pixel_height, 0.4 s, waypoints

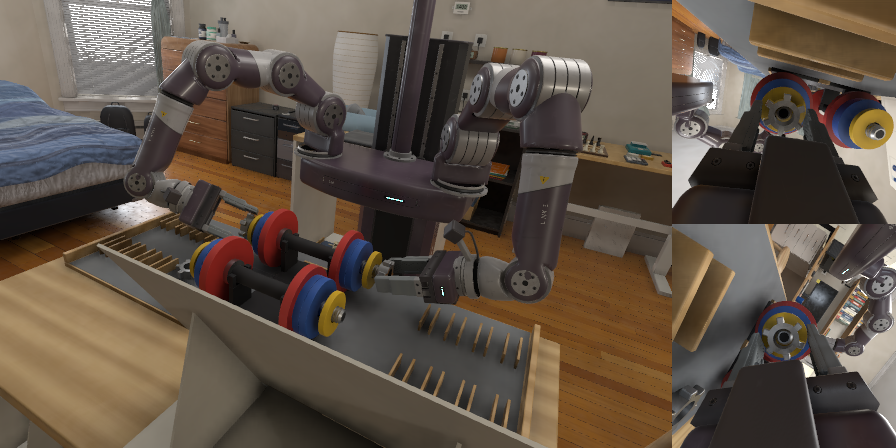R -157 374 755, 95 29 -14, 31 -75 59, 60. L 130 375 605, -82 34 46, -47 5 -88, 57. Base. Camera 455, 4 43 90, 100 -9 0

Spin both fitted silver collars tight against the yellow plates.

R242221090498500500495 L388278069500500500500 B500500500
